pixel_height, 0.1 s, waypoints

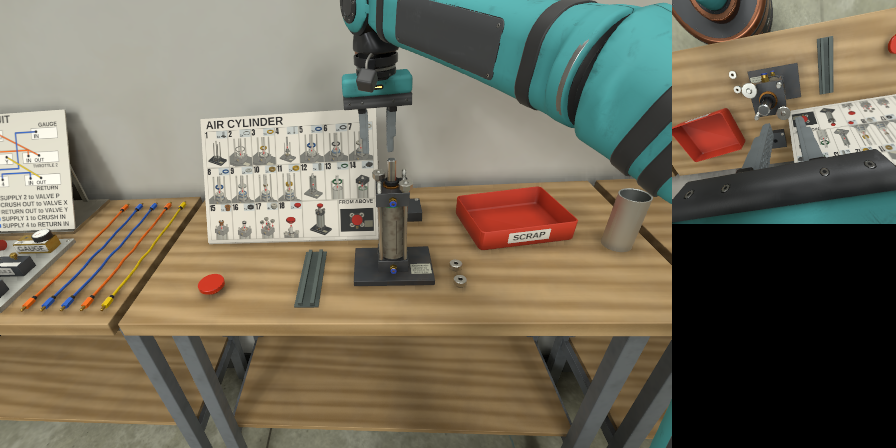R 51 270 648, -1 100 0, -100 -1 1, 32. Base. Camera 539, -5 56 83, 100 9 0

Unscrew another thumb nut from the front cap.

R377158242 B500500500
